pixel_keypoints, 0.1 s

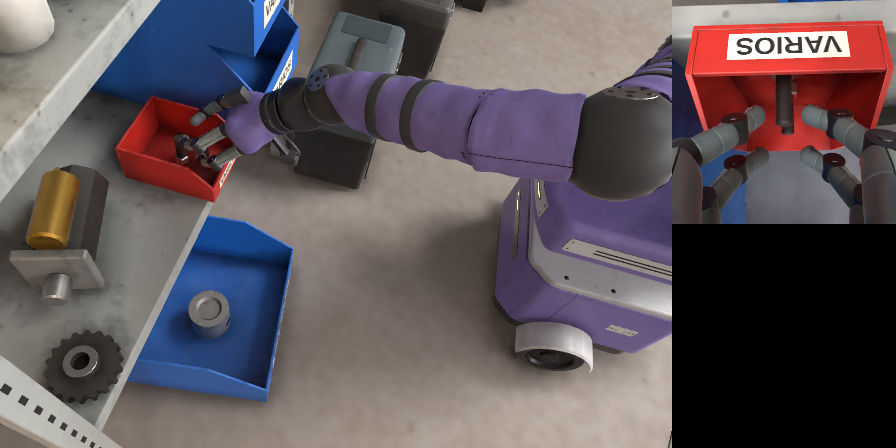R -209 -133 785, -82 12 56, -25 80 -55, 26, tips 19 -21 147, 18 21 146, -18 21 147, -18 -21 147. Camera 677, 12 -54 -83

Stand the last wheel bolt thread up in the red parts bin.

R432334478380347482367381478t500500500i500500500m500500500r500500500
